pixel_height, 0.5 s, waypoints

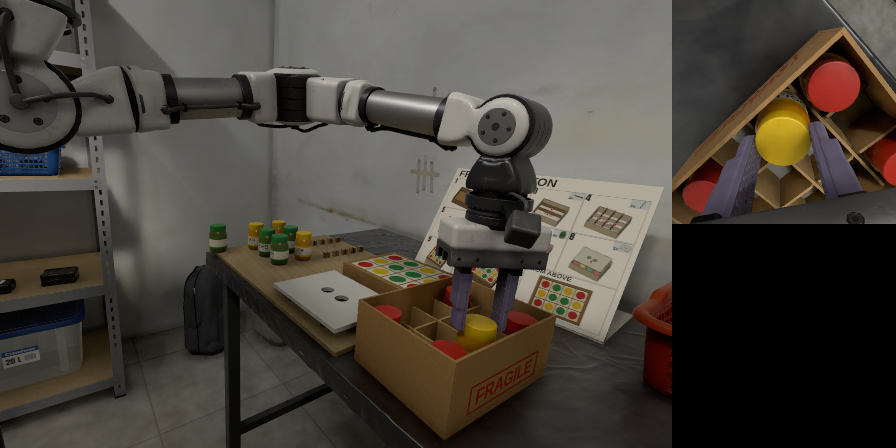R 185 194 376, 0 100 0, -100 0 -6, 40. Base. Camera 302, 1 22 98, 100 -6 0

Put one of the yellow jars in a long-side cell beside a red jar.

R476329093500500500460
